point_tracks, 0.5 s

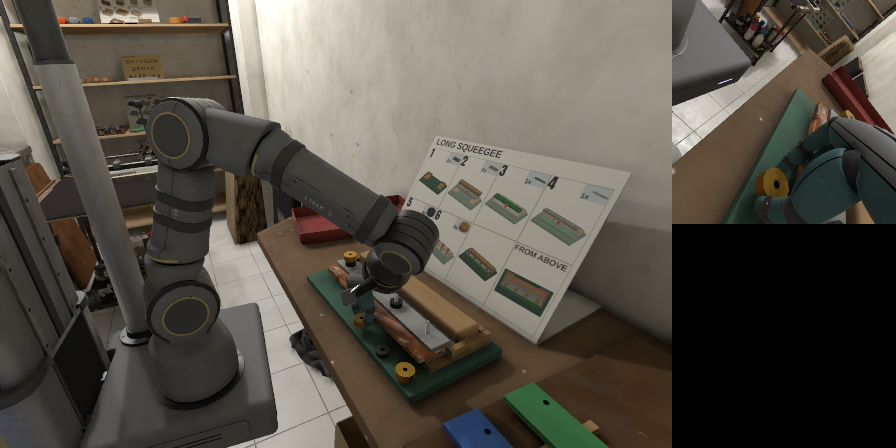R 43 157 594, 4 91 41, -37 -36 85, 13, tips 13 21 104, 13 55 105, 6 38 53. Base. Camera 1280, -5 -91 -40
0: (359.6, 254.2, 0.545)
1: (365.1, 322.6, 0.580)
2: (356.5, 311.0, 0.609)
3: (0.013, 0.021, 0.104)
4: (0.013, 0.055, 0.105)
5: (0.006, 0.038, 0.053)
base: (0.000, 0.000, 0.000)

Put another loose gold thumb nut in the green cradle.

0: (359.9, 259.6, 0.548)
1: (363.6, 325.1, 0.588)
2: (358.5, 317.9, 0.605)
3: (0.014, 0.028, 0.103)
4: (0.014, 0.047, 0.103)
5: (0.006, 0.038, 0.052)
